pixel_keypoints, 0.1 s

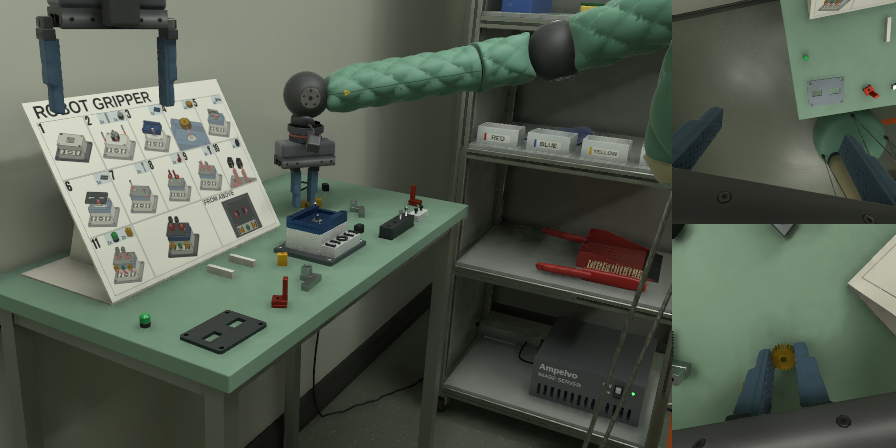R -64 -47 1364, -4 95 32, -90 10 -42, 20. L -240 -136 743, -4 95 32, 79 -16 59, 110. Base. Camera 1224, 4 -95 -32

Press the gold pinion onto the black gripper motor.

R471350476473440474464442480 L272141500 B500500500
